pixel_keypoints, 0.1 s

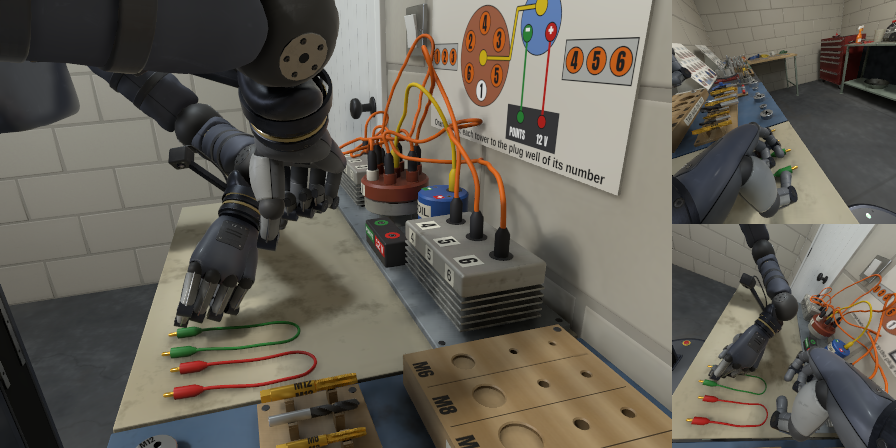R -58 15 445, -11 91 39, 13 -38 92, 12, tips 17 28 106, 17 66 108, 6 44 74, -10 40 66, -21 39 60. L -185 117 546, -43 89 14, -14 -22 96, 10, tips 17 -29 106, 18 -65 107, 6 -44 74, -10 -40 66, -22 -39 60. Base. Camera 321, -6 -93 -37

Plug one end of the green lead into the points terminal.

R449340500436534495445511504t500499500i500500500m500500499r500500500l500500500 L388523504353644508347663500t500500500i500500500m500500500l500500500 B500500500
